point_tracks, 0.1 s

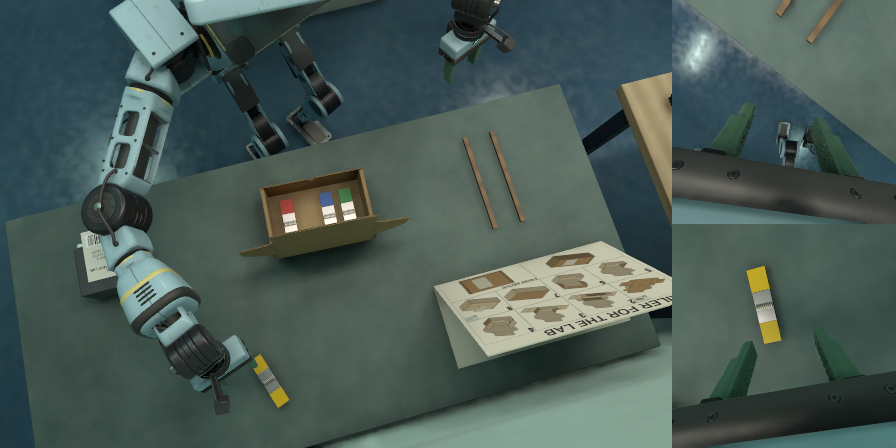R -203 306 1035, 18 43 88, -82 56 -11, 62. L 278 -349 1121, 10 34 94, -78 61 -14, 62. Base. Camera 1986, 1 -21 -98
0: (213.6, 360.6, 0.929)
1: (253.3, 360.2, 1.040)
2: (219.5, 383.6, 1.031)
10: (467.7, 28.5, 1.009)
11: (446.0, 76.8, 1.116)
12: (473.1, 56.0, 1.127)
base: (0.000, 0.000, 0.000)

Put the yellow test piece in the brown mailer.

0: (236.5, 361.0, 0.957)
1: (273.2, 362.7, 1.066)
2: (240.1, 385.4, 1.056)
10: (468.0, 28.5, 1.009)
11: (446.1, 76.8, 1.116)
12: (473.2, 56.1, 1.128)
